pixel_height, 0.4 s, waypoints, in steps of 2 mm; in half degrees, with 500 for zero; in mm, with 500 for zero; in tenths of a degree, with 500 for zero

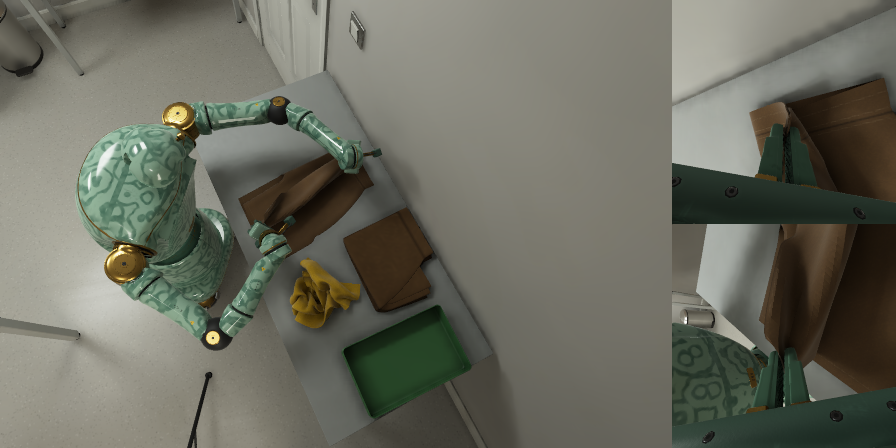R -164 1325 447, -31 74 59, 78 55 -29, 4. L 152 1358 730, 17 87 47, -4 49 -87, 5. Base. Camera 2224, 6 94 33, 100 -6 0

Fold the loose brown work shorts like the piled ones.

R257216458498500498499 L352152436498500499498 B500500500
